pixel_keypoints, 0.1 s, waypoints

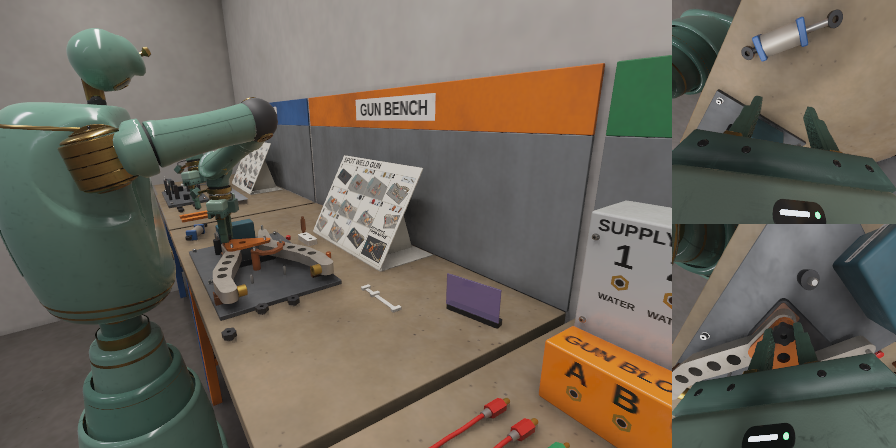R -328 38 1109, 6 95 30, 7 -31 95, 27. L -470 -77 1337, 17 96 23, 56 -29 78, 59. Base. Camera 1287, -6 -95 -30

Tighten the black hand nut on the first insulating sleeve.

R385460500389518511391515488 L362418499379463500361471499 B500500500
